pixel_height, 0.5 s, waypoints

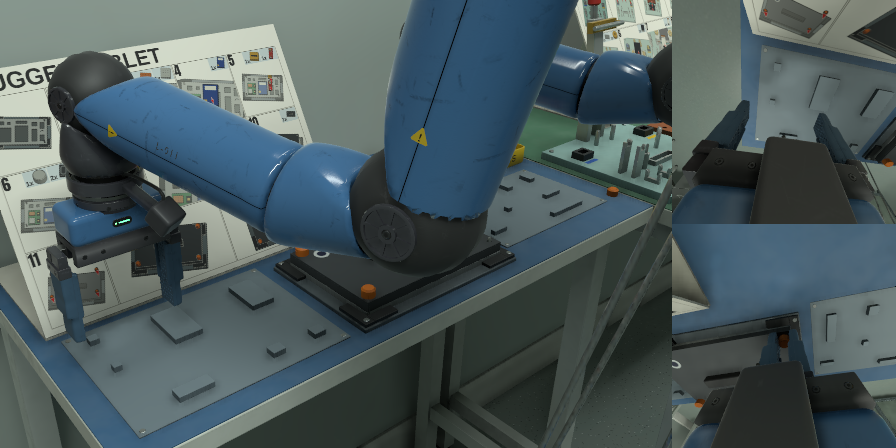R 121 442 957, 0 100 0, 78 0 63, 16. L -214 420 640, 0 100 0, 78 0 63, 94. Base. Camera 487, 0 45 89, 100 0 0

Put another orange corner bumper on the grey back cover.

R419204032500500500484 L124306067 B500500500
